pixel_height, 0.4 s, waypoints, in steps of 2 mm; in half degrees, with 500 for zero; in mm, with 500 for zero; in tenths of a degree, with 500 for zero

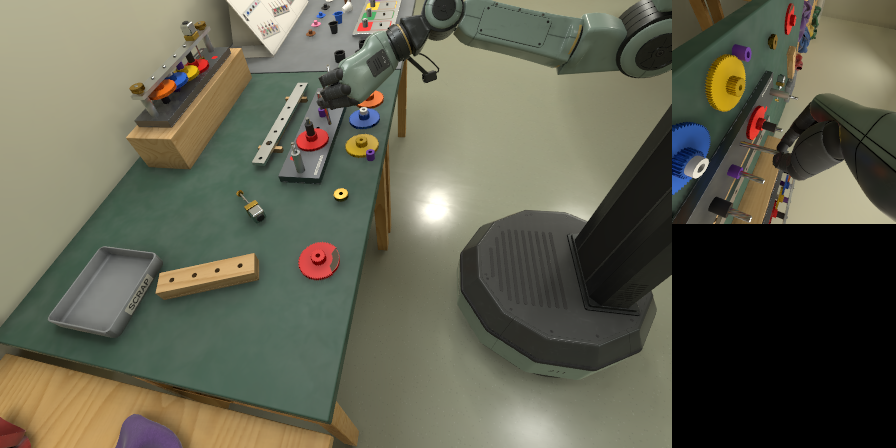R -81 393 653, -80 45 40, -46 -2 -89, 0, tips 20 46 148, 22 67 150, 8 55 76, -14 51 67. Base. Camera 1310, -12 78 61, 99 15 0

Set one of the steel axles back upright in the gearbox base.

R318097459496500503501t502511496i502490496m500500500r500499500 B500500500
